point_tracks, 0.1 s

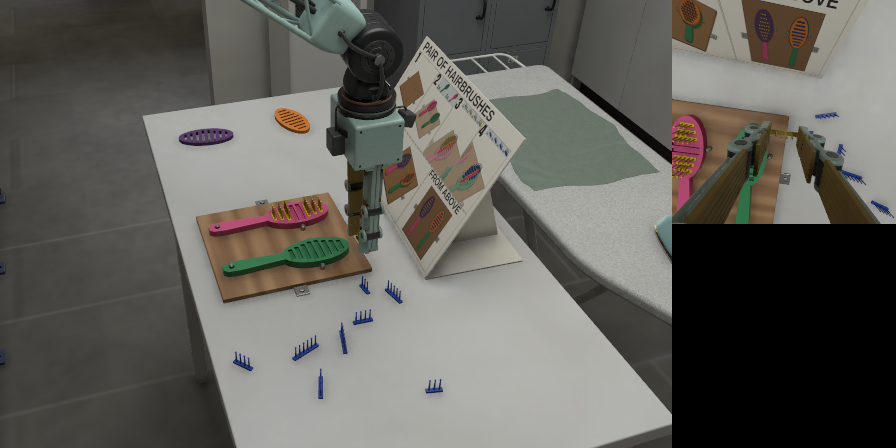R 46 12 1330, 0 80 60, 33 56 -76, 41. Base. Camera 1779, 1 -80 -60
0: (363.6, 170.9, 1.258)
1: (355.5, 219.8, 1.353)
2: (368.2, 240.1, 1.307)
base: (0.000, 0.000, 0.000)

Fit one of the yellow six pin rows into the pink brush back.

0: (343.9, 156.4, 1.292)
1: (337.5, 206.2, 1.383)
2: (347.3, 222.6, 1.345)
